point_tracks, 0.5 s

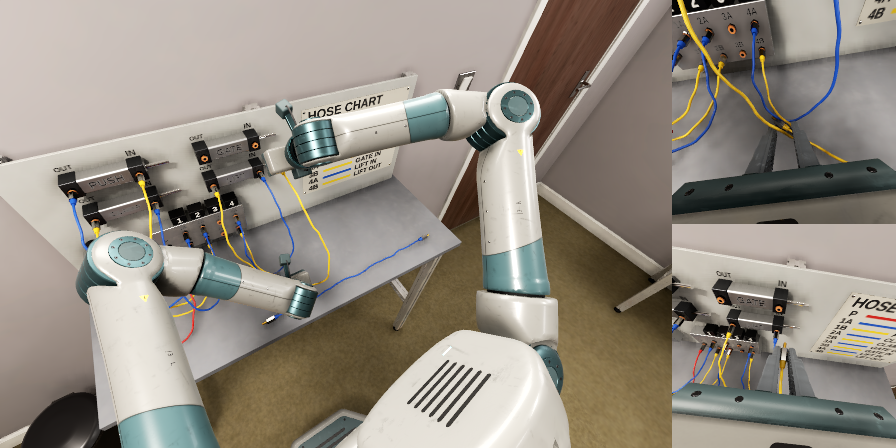R -138 -143 766, -40 -2 92, 86 -35 37, 14. L -186 164 925, -40 -2 92, 86 -34 37, 28. Base. Camera 868, 6 -65 -75
0: (292.7, 156.6, 0.656)
1: (272.9, 167.1, 0.760)
2: (285.8, 163.3, 0.772)
10: (282.8, 285.9, 0.815)
11: (280.3, 274.5, 0.933)
12: (265.4, 281.1, 0.916)
base: (0.000, 0.000, 0.000)

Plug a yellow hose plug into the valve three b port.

0: (292.9, 156.5, 0.656)
1: (275.8, 166.4, 0.763)
2: (283.4, 164.1, 0.770)
10: (298.2, 280.0, 0.851)
11: (284.3, 273.2, 0.960)
12: (272.9, 283.5, 0.934)
